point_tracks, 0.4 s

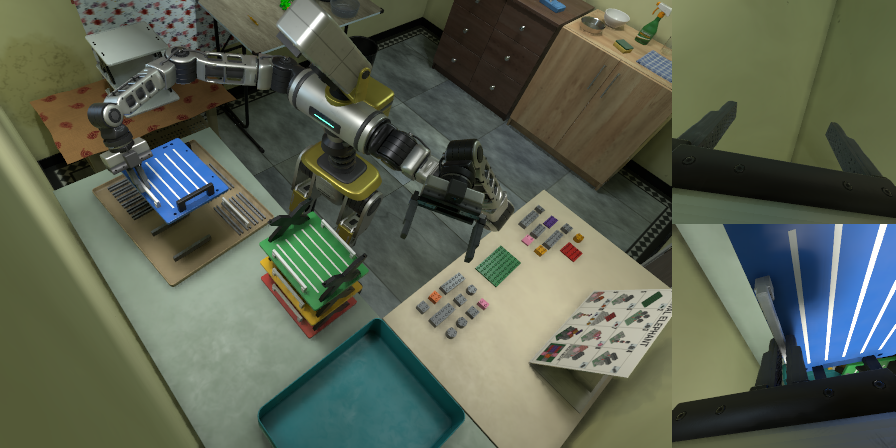R -530 -103 1167, 18 78 60, 71 -52 48, 7. L 182 34 763, -36 83 -43, 93 35 -10, 110. Base. Camera 1268, 12 -57 -81
0: (121.7, 146.6, 1.095)
1: (137.9, 187.8, 1.161)
2: (147.0, 183.1, 1.173)
10: (452.4, 188.9, 0.814)
11: (471.1, 254.9, 0.756)
12: (402.0, 229.3, 0.770)
base: (0.000, 0.000, 0.000)

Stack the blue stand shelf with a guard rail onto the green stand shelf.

0: (142.6, 143.6, 1.039)
1: (159.5, 186.5, 1.106)
2: (166.5, 182.9, 1.115)
10: (452.5, 189.1, 0.814)
11: (471.2, 255.1, 0.756)
12: (402.1, 229.4, 0.770)
